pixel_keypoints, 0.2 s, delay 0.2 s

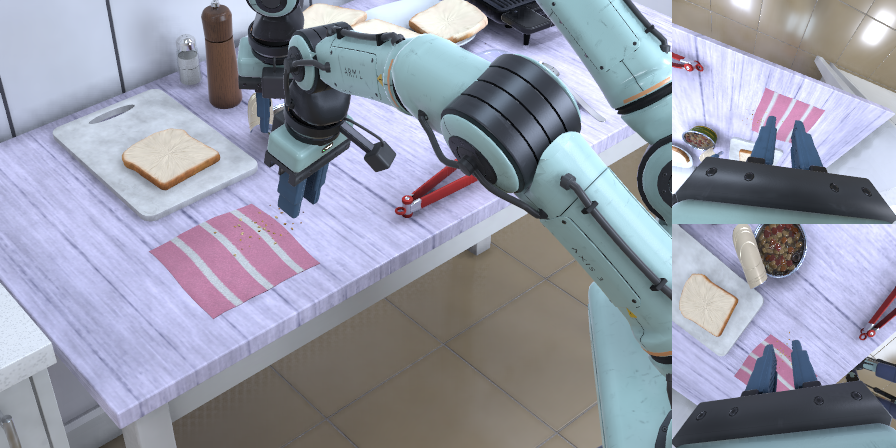R -78 -140 1423, -2 66 75, 100 3 0, 24. L -44 -32 1273, -15 64 76, -66 50 -56, 24. Camera 921, -3 -78 -62

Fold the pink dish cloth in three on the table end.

R417317527399420519427404532 L485401575455494577482475573
